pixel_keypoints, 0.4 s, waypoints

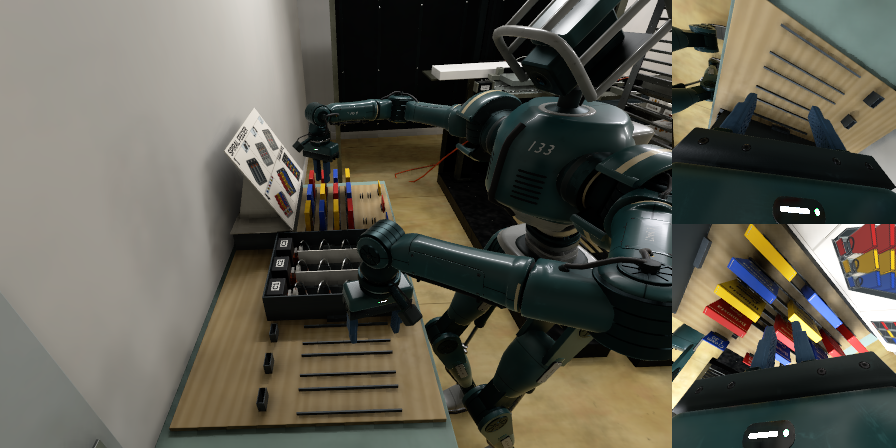R -43 -152 1158, 5 84 55, -82 -27 50, 23. L 72 199 657, 1 81 59, -96 16 -21, 72. Base. Camera 678, -5 -84 -55

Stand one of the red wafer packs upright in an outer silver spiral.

R474362580484411582471410572 L541589500515664501559649499 B500500500
